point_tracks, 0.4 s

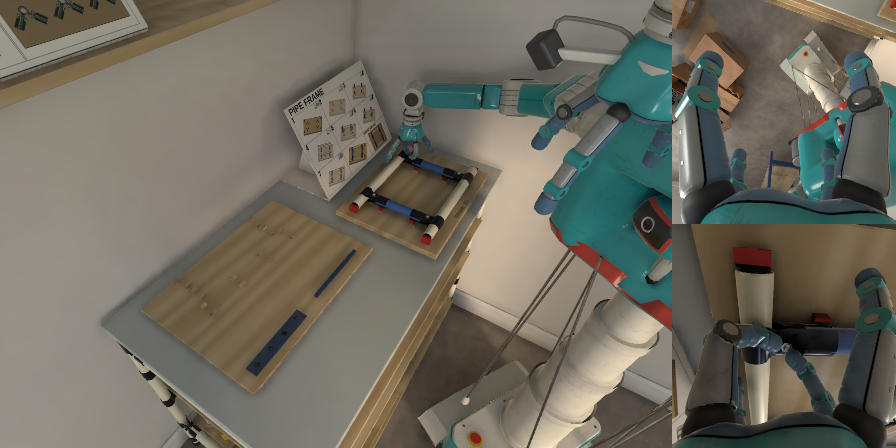R 244 -227 1332, 5 74 67, 29 63 -72, 10, tips 0 -12 110, 80 0 119, 0 11 111, -78 0 121. L 246 -42 367, 0 72 70, -45 -62 64, 126, tips 0 73 123, 73 0 123, 0 -73 123, -73 0 123. Base. Camera 1616, 0 -72 -70
0: (410.7, 122.4, 1.252)
1: (406.2, 152.8, 1.343)
2: (409.9, 157.3, 1.322)
3: (0.000, -0.012, 0.110)
4: (0.080, 0.000, 0.119)
5: (0.000, 0.011, 0.111)
6: (-0.078, 0.000, 0.121)
10: (682.0, 43.3, 0.283)
11: (540.6, 139.0, 0.413)
12: (683.1, 227.7, 0.320)
13: (0.000, 0.073, 0.123)
14: (0.073, 0.000, 0.123)
15: (0.000, -0.073, 0.123)
16: (-0.073, 0.000, 0.123)
base: (0.000, 0.000, 0.000)

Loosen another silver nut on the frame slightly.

0: (411.1, 122.3, 1.251)
1: (406.2, 152.2, 1.344)
2: (410.9, 157.8, 1.318)
3: (0.000, -0.014, 0.111)
4: (0.094, 0.000, 0.110)
5: (0.000, 0.015, 0.112)
6: (-0.096, 0.000, 0.109)
10: (683.4, 43.5, 0.282)
11: (541.4, 139.2, 0.413)
12: (684.2, 228.1, 0.320)
